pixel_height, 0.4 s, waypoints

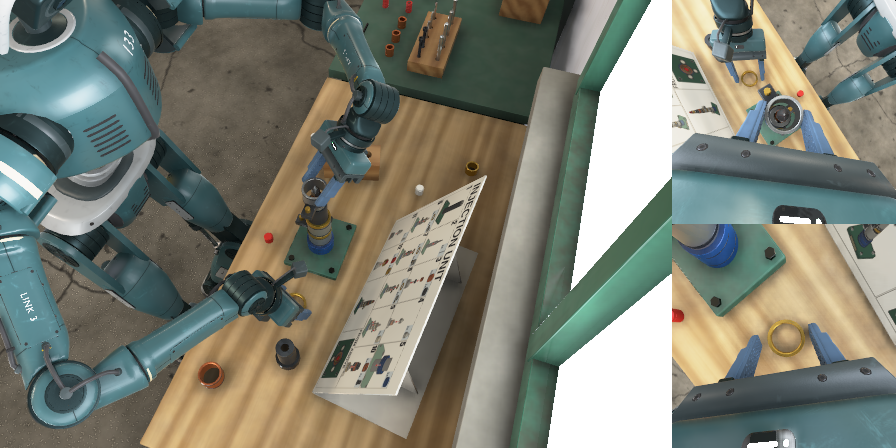R -112 1015 420, 30 91 30, 70 0 -71, 66. L -56 811 561, -51 82 -25, -44 0 90, 48. Base. Camera 1032, -2 86 51, 100 2 0

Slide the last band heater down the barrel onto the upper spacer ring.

R292301018 L316189217500500500490 B500500500
